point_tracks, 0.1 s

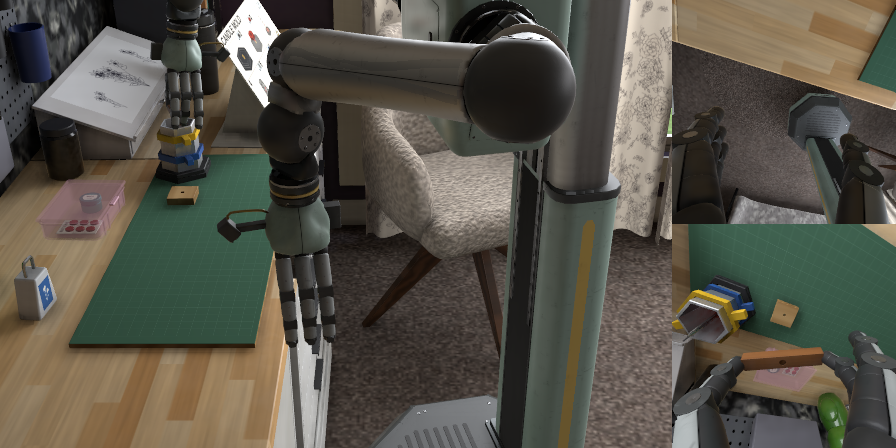R -316 -228 1742, -13 91 40, 40 41 -82, 86, tips 0 -54 145, 23 79 145, 0 50 147, -23 78 145. L -43 95 1119, 4 87 49, -17 -48 86, 126, tips 0 76 145, 23 -74 147, 0 -74 147, -23 -74 147. Base. Camera 841, -3 -87 -49
0: (179.9, 49.0, 1.694)
1: (169.8, 100.5, 1.785)
2: (183.0, 116.9, 1.698)
3: (0.000, -0.054, 0.145)
4: (0.023, 0.079, 0.145)
5: (0.000, 0.050, 0.147)
6: (-0.023, 0.078, 0.145)
10: (295.5, 214.9, 1.061)
11: (293.8, 267.6, 1.183)
12: (309.1, 330.4, 1.056)
13: (0.000, 0.076, 0.145)
14: (0.023, -0.074, 0.147)
15: (0.000, -0.074, 0.147)
16: (-0.023, -0.074, 0.147)
base: (0.000, 0.000, 0.000)

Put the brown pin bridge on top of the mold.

0: (178.8, 43.1, 1.726)
1: (169.2, 95.2, 1.810)
2: (181.3, 108.7, 1.736)
3: (0.000, -0.040, 0.145)
4: (0.023, 0.078, 0.145)
5: (0.000, 0.028, 0.145)
10: (295.7, 214.7, 1.061)
11: (293.9, 267.4, 1.183)
12: (309.2, 330.1, 1.057)
